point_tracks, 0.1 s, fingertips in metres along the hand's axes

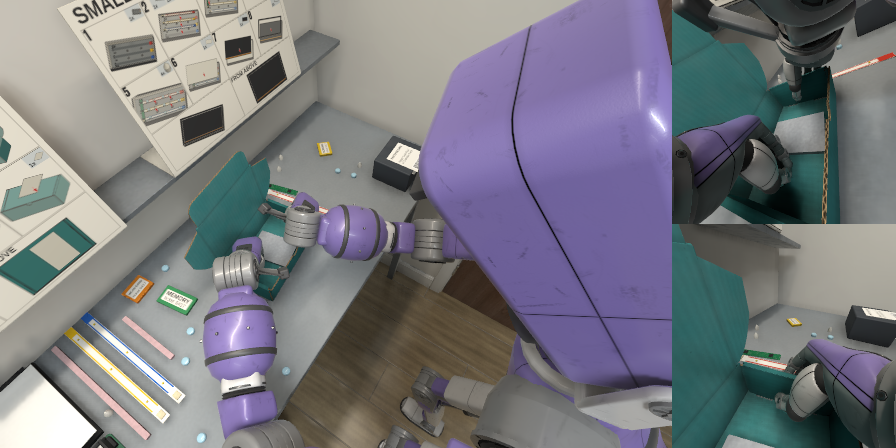R -122 -19 907, -45 31 84, 43 -74 51, 5, tips 16 39 121, 22 58 124, 4 59 123, -13 62 122. L -186 106 838, -1 54 84, 19 83 -53, 0, tips 15 -42 121, 21 -53 123, 4 -57 123, -12 -61 122. Base. Camera 1620, 0 -56 -83
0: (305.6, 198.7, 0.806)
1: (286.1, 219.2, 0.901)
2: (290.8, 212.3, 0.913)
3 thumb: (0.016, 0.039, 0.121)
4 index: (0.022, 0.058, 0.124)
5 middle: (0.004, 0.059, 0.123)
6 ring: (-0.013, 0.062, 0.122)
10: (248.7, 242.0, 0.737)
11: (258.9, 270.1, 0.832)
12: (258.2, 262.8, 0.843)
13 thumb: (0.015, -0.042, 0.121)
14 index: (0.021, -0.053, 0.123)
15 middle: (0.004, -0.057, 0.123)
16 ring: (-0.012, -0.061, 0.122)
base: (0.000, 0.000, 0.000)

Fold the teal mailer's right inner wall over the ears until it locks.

0: (305.5, 198.2, 0.808)
1: (286.5, 218.1, 0.904)
2: (290.3, 212.5, 0.914)
3 thumb: (0.018, 0.056, 0.114)
4 index: (0.020, 0.042, 0.118)
5 middle: (0.004, 0.053, 0.122)
6 ring: (-0.013, 0.056, 0.122)
10: (250.9, 246.3, 0.751)
11: (261.0, 276.2, 0.842)
12: (260.1, 265.4, 0.858)
13 thumb: (0.015, -0.035, 0.124)
14 index: (0.021, -0.059, 0.126)
15 middle: (0.004, -0.059, 0.125)
